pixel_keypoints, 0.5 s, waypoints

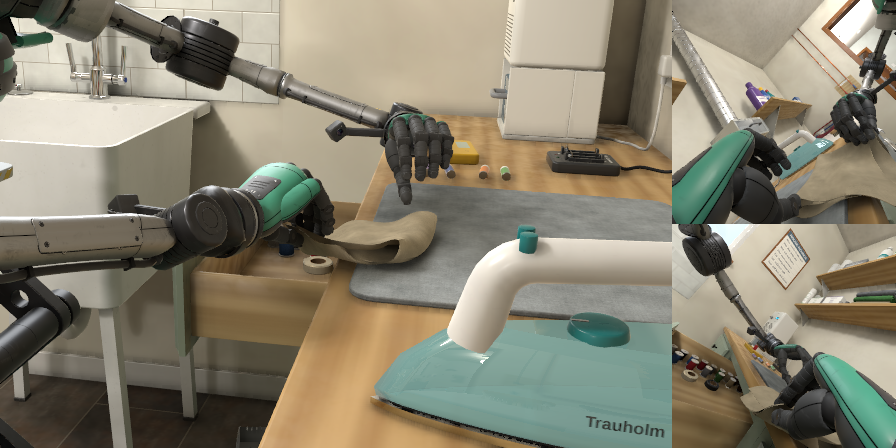R -44 5 850, 34 46 82, 36 -87 34, 0, tips 13 35 125, 17 50 125, 4 50 126, -13 48 122, -27 48 110. L 92 -52 941, 1 81 -59, -4 59 81, 31, tips 15 -24 124, 21 -70 125, 4 -70 125, -13 -70 122, -28 -73 109. Camera 471, 3 -95 -31

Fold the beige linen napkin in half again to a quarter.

R416423500t504525490i502486494m501492496r500499500l500500500 L580322507584444514590405509t500500500i500499501m500500500r500500500l500500500
